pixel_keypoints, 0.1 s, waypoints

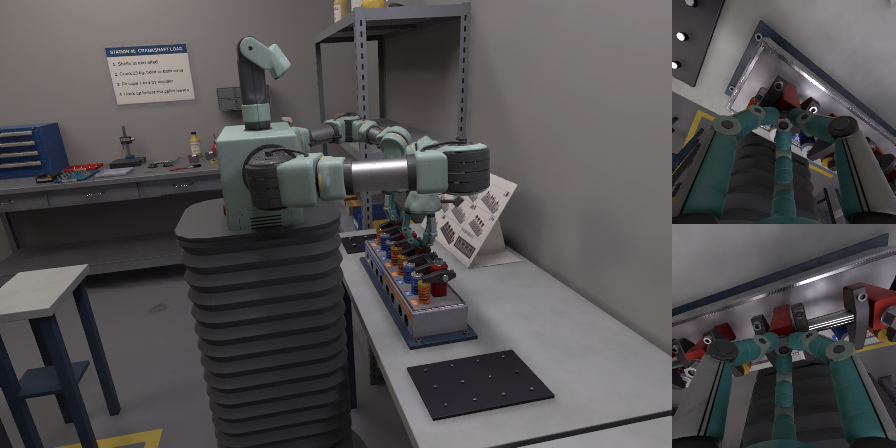R 232 50 1141, 6 94 34, -60 30 -74, 12, tips 0 -14 145, 11 6 145, -13 8 146. L 193 -22 1349, 6 94 34, 97 3 -26, 12, tips 0 14 146, 13 -6 146, -12 -7 145. Base. Camera 625, -6 -94 -34

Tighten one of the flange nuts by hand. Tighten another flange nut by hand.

R585463500589525491581526509t500512494i485492491m517488489 L559434499561490496557487503t500486493i482509490m515509491 B500500500
